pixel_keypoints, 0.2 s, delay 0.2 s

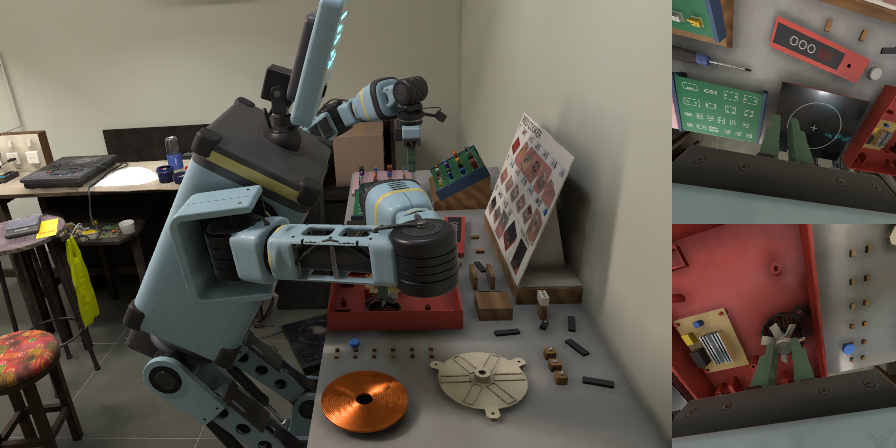R 101 140 1185, 7 92 39, -9 39 -92, 20. L 209 -160 1540, 6 92 39, -8 40 -91, 12. Base. Camera 673, -7 -92 -39

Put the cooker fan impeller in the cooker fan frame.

R543534508546605500546613515 L573349500 B500500500
